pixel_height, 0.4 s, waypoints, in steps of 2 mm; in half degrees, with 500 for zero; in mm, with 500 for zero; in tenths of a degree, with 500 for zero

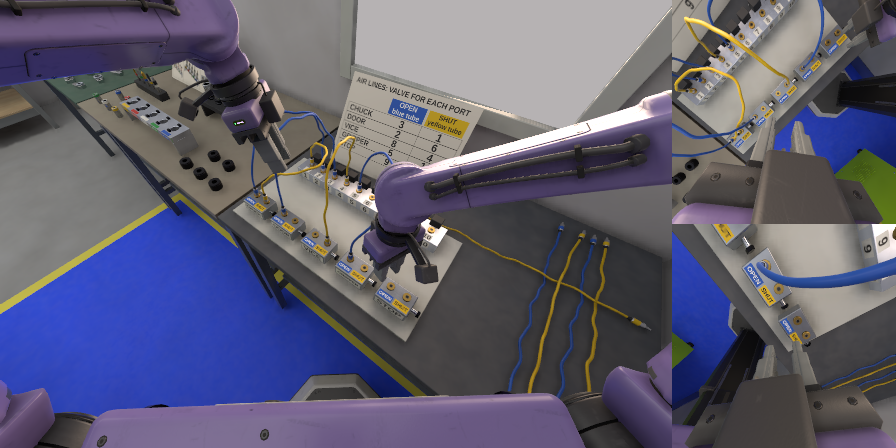R 102 455 226, 5 100 -5, 86 -1 51, 24. L -106 303 376, 27 96 -2, -7 0 -100, 25. Base. Camera 1486, 0 80 60, 100 0 0

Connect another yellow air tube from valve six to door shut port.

R367295522462497479500 L259123619503522517500 B500500500
